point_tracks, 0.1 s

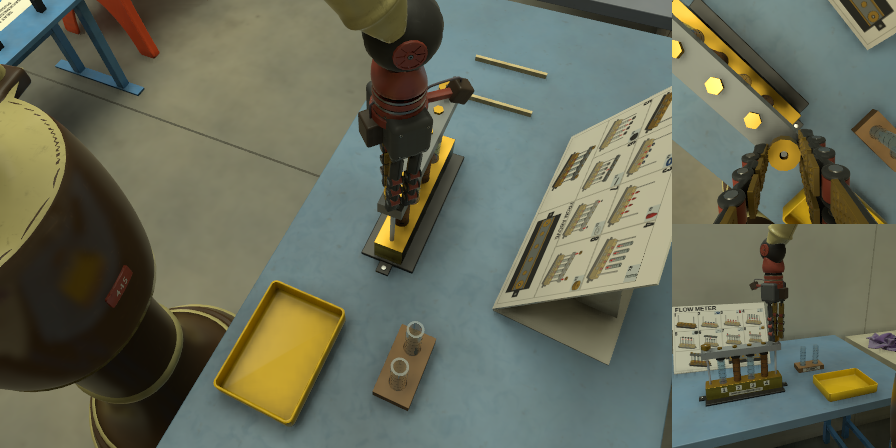R 86 -55 768, 7 51 85, 34 79 -50, 29. Camera 1668, -7 -51 -86
0: (396.3, 131.5, 0.665)
1: (387.0, 173.3, 0.780)
2: (400.3, 198.6, 0.756)

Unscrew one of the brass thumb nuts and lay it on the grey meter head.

0: (395.3, 131.3, 0.666)
1: (387.8, 175.0, 0.779)
2: (399.0, 196.4, 0.758)
